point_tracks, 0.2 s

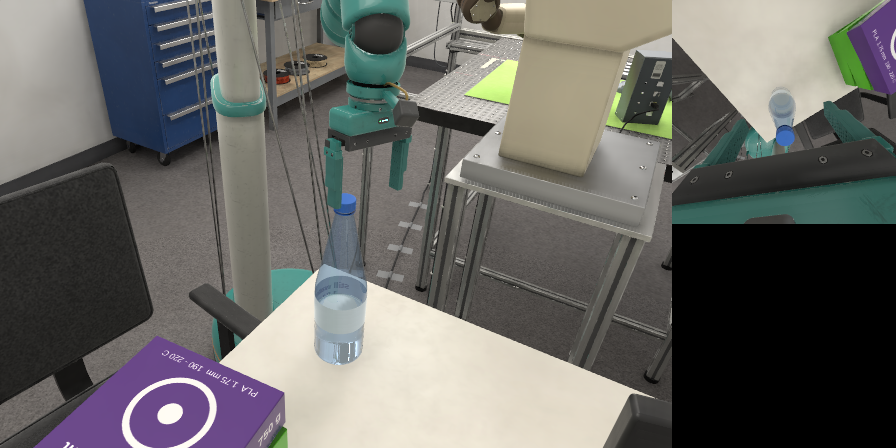R 44 -50 756, -3 89 46, -79 26 -56, 105. Camera 746, 3 -84 -55
0: (371.0, 105.2, 0.701)
1: (397.3, 179.1, 0.791)
2: (330.9, 198.5, 0.721)

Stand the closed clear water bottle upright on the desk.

0: (377.4, 88.9, 0.678)
1: (404.2, 168.1, 0.766)
2: (335.0, 186.1, 0.694)
